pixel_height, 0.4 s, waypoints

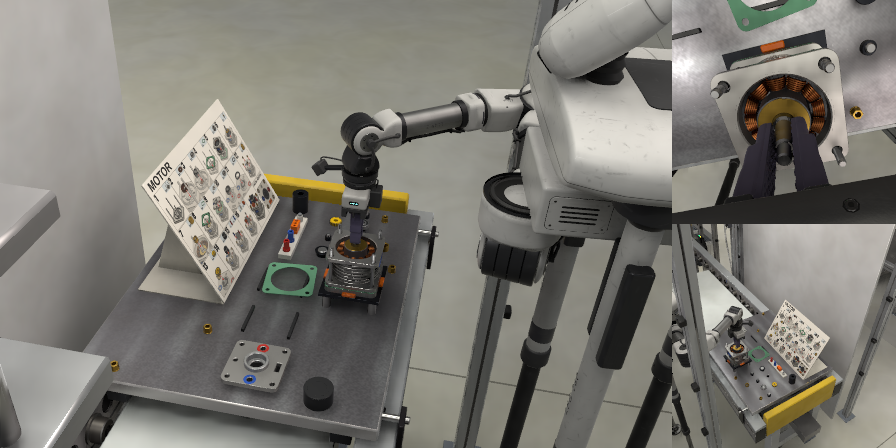R 69 808 1176, 0 100 0, 20 0 98, 14. Base. Camera 965, 2 56 83, 100 -3 0

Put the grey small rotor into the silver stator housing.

R355240140500500500486 B500500500
